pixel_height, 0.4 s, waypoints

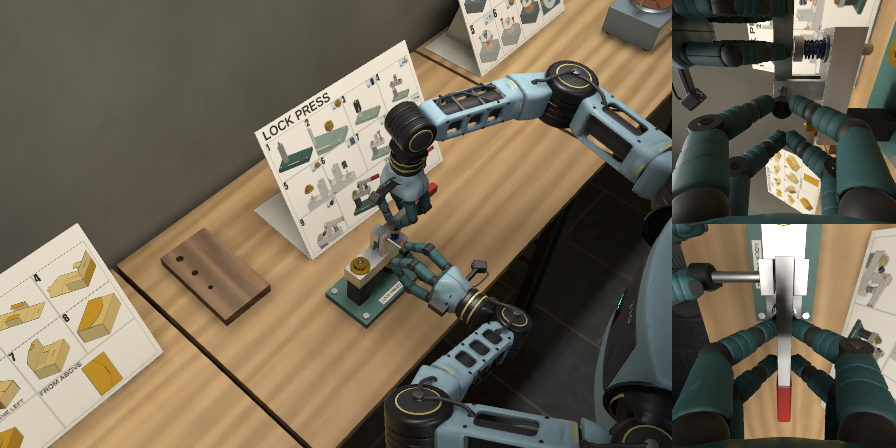R 123 987 826, 0 100 0, -74 0 67, 6, tips 19 -11 131, 19 12 131, -19 11 131, -19 -11 131. L 122 995 729, -75 -2 67, -2 100 1, 10, tips 19 11 130, 19 -15 130, -19 -3 130, -19 7 131. Base. Camera 1156, 0 78 63, 100 0 0

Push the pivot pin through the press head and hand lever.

R400213169500500500494t500512495i500479490m500480490r500519491 L400256161500500500490t500488495i500520490m500519489r500481490 B500500500
